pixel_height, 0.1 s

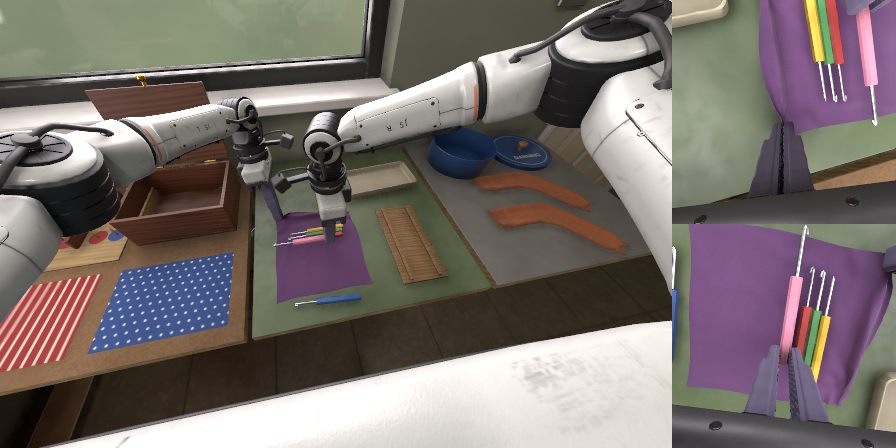R -17 452 320, 0 100 0, -20 -1 98, 12. L -161 471 401, 14 97 -19, 15 -21 -97, 2. Base. Head -10 52. Camera 495, 0 79 62, 100 0 0

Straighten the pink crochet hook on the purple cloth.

R332229043500500500496 L277213024500500500498 E500500
